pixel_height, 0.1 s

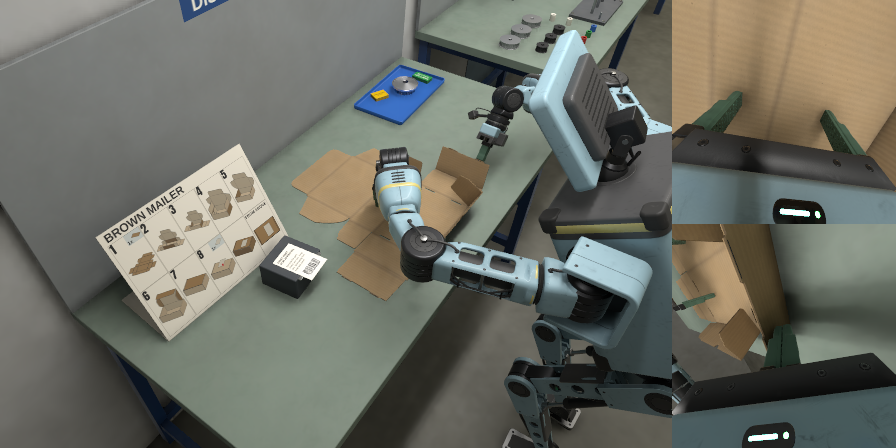R 410 1044 1254, -36 81 -47, 49 59 64, 0. L 154 1086 1106, 10 99 14, 81 0 -59, 110. Base. Camera 1102, -1 72 70, 100 2 0

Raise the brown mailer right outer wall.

R473173031500500500505 L395213001500500500501
